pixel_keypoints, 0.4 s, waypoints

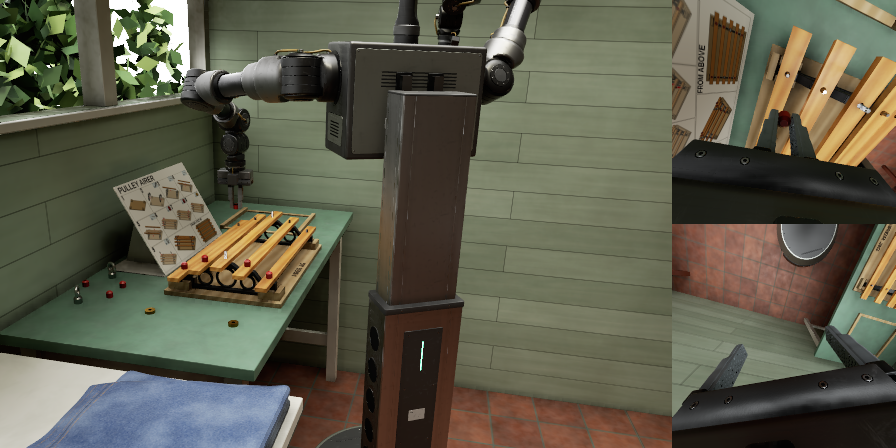R 361 -468 1822, -4 96 29, -95 5 -29, 110. L -340 -66 1861, -4 96 29, 100 6 -7, 17. Base. Camera 642, 3 -95 -30

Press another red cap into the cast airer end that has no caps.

R609233499623290499588289499 L398418498402470498397470498 B504500484
